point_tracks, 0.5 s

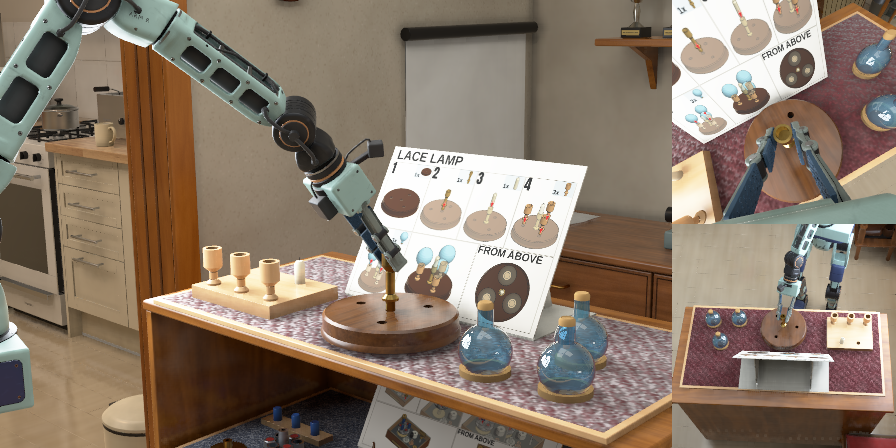R 85 51 1666, 52 72 46, 50 17 -85, 27. Camera 546, -2 -98 -21
0: (348.9, 200.6, 1.611)
1: (379.4, 251.7, 1.686)
2: (395.3, 257.5, 1.646)

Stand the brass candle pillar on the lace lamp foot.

0: (348.7, 208.6, 1.614)
1: (381.2, 260.0, 1.684)
2: (392.9, 264.4, 1.654)
